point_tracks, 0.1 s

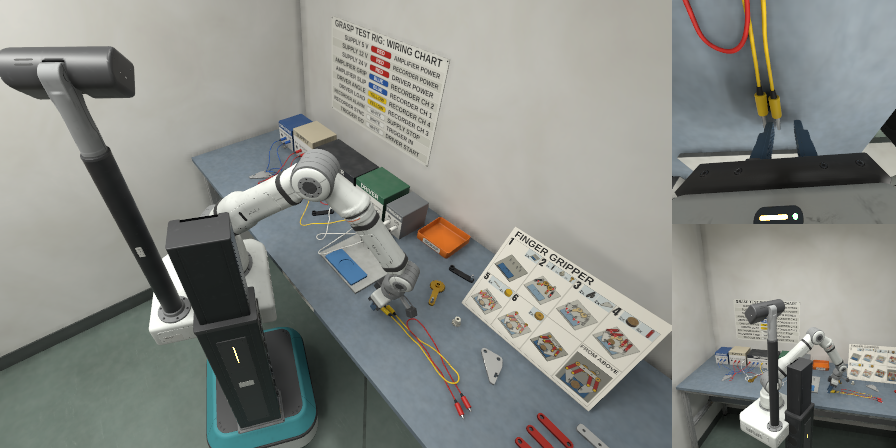R 135 255 1181, -22 51 83, -77 42 -47, 28. Base. Camera 1015, 1 -73 -68
0: (390.0, 288.7, 1.082)
1: (382.3, 298.5, 1.193)
2: (371.6, 306.4, 1.170)
base: (0.000, 0.000, 0.000)

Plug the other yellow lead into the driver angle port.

0: (389.9, 290.2, 1.088)
1: (382.3, 299.8, 1.199)
2: (371.7, 307.6, 1.176)
